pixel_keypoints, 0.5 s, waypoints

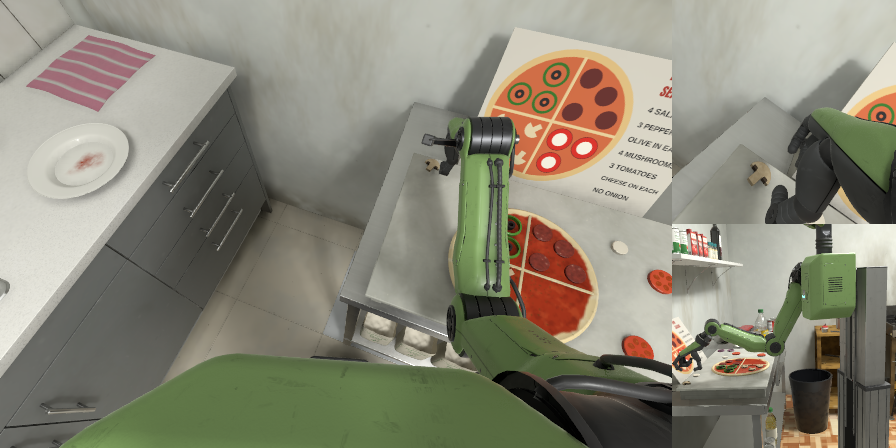R 243 -150 737, -3 40 91, 28 -87 40, 28, tips 16 17 107, 16 77 108, 6 44 74, -10 40 66. Camera 1586, 0 -47 -88

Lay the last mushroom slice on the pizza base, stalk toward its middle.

R608355563592423547593395553t500500500i500500500m500500500r500500499
